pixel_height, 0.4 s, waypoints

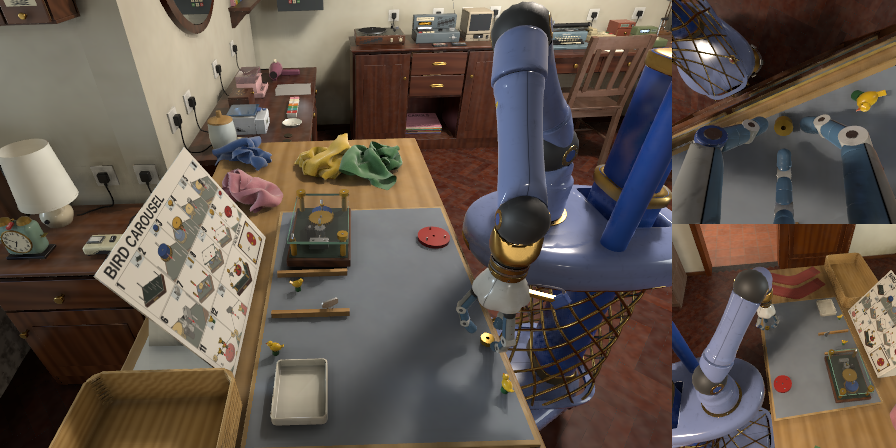R 266 605 492, 0 100 0, -80 0 -60, 42, tips 0 -29 146, 25 15 146, -25 15 146. Base. Camera 648, -2 58 81, 100 3 0

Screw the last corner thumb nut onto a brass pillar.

R486336025499500500501t500501500i500500500m500500500 B500500500
